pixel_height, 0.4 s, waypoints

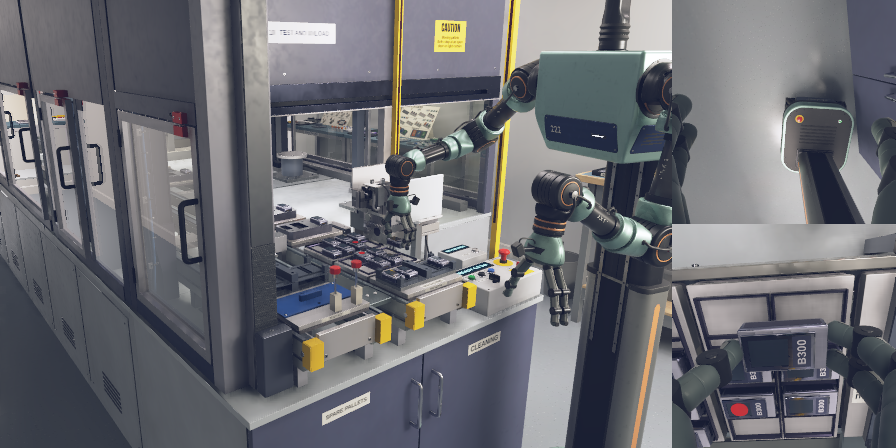R 196 574 1750, 0 100 0, 61 0 -79, 59, tips 0 -38 145, 12 38 147, -12 38 147. L 398 488 1070, -12 99 -6, -40 0 92, 126, tips 0 75 145, 12 -74 147, -12 -74 147. Base. Camera 798, 0 29 96, 100 0 0

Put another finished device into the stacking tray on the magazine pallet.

R418246233500500500485t500516497i500486498m500486498 L532303310500500500500 B500500500
